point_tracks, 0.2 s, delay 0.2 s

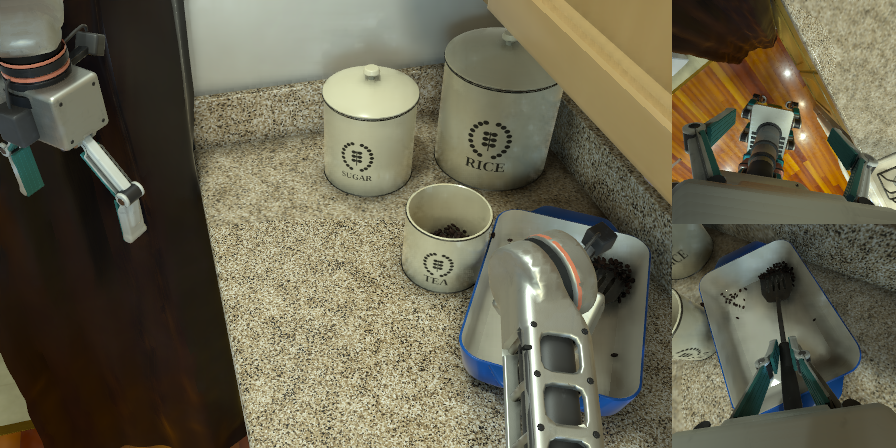R 273 130 887, 33 30 90, 81 39 -43, 18. L -285 -13 805, 0 74 67, 87 34 -37, 144. Camera 766, 0 -74 -67
0: (549.3, 309.6, 0.780)
1: (540.9, 320.9, 0.895)
2: (569.7, 334.7, 0.879)
10: (53.4, 122.5, 0.724)
11: (137.2, 236.4, 0.774)
12: (30.3, 188.2, 0.835)

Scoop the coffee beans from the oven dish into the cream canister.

0: (600.1, 324.7, 0.766)
1: (577.3, 332.9, 0.882)
2: (594.1, 337.3, 0.877)
10: (53.9, 122.4, 0.724)
11: (137.6, 236.3, 0.775)
12: (30.7, 188.0, 0.836)
